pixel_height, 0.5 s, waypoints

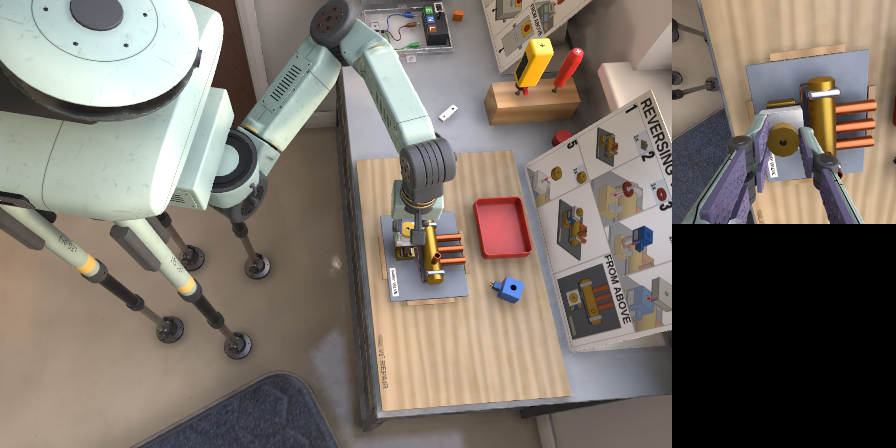R 143 945 405, 1 100 0, 100 -1 -5, 27. Base. Camera 1053, 0 92 40, 100 0 0

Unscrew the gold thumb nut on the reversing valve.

R408227108500464500473 B500500500
